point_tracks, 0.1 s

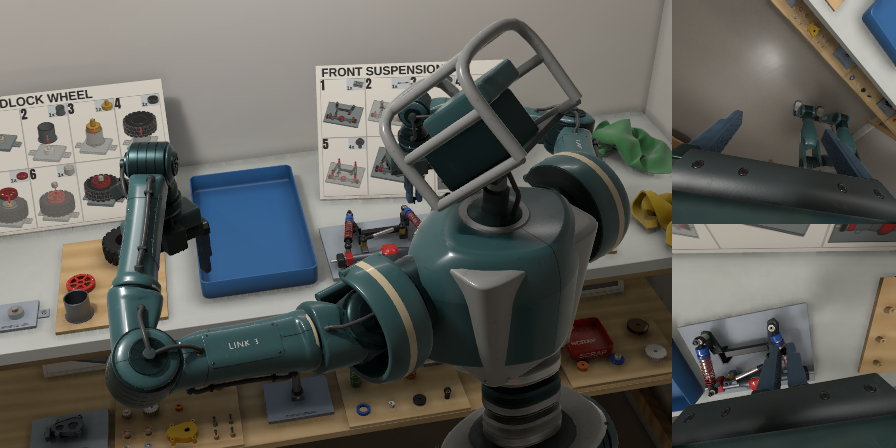R 164 -59 2003, 4 82 58, 97 -16 16, 9. L -252 85 1458, 3 81 58, 79 -38 49, 110. Base. Camera 1213, -3 -81 -58
0: (413.7, 145.5, 1.934)
1: (406.5, 195.9, 2.001)
2: (419.9, 193.7, 2.005)
10: (159.2, 214.3, 1.388)
11: (206.5, 261.5, 1.489)
12: (132.5, 296.3, 1.426)
base: (0.000, 0.000, 0.000)

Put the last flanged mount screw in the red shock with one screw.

0: (404.8, 145.6, 1.956)
1: (399.7, 194.9, 2.024)
2: (408.9, 193.4, 2.028)
10: (159.3, 214.1, 1.388)
11: (206.7, 261.4, 1.489)
12: (132.6, 296.2, 1.426)
